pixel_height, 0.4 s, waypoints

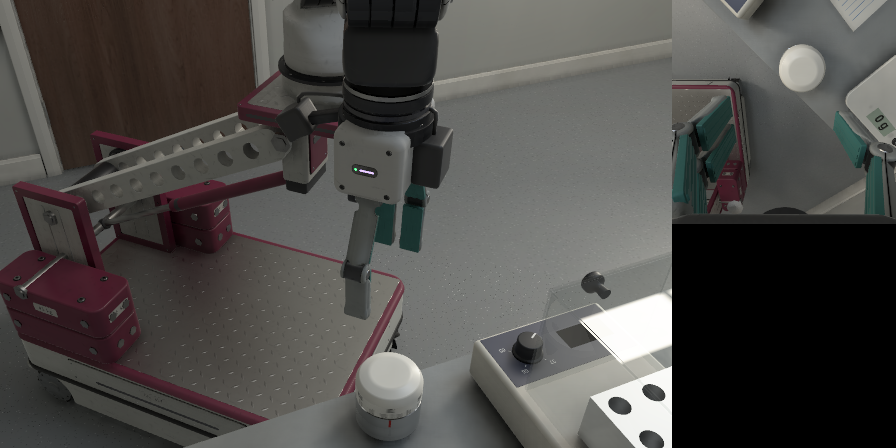R 34 359 427, 0 100 1, -39 1 -92, 86. Camera 521, 0 59 81, 100 1 0

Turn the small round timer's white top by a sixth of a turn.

R391341100499500500500
